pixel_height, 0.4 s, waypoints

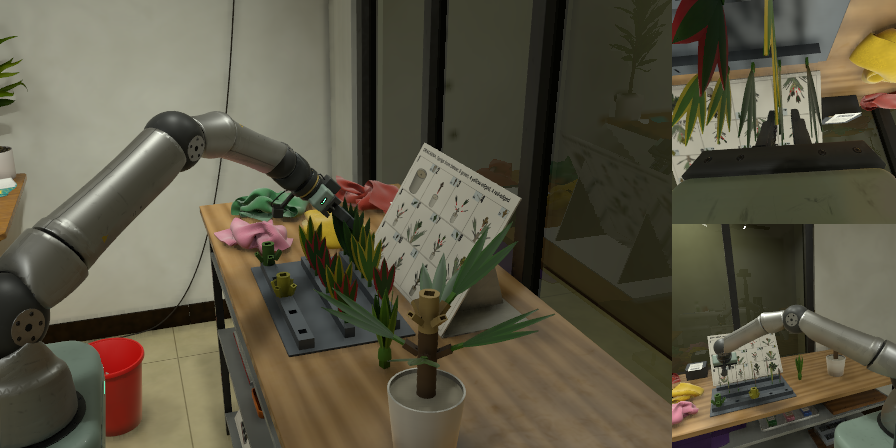R 22 576 1482, 68 71 20, -29 0 96, 20. Base. Camera 703, -1 37 93, 100 2 0

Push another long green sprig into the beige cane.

R349220127500500501480 B500499500
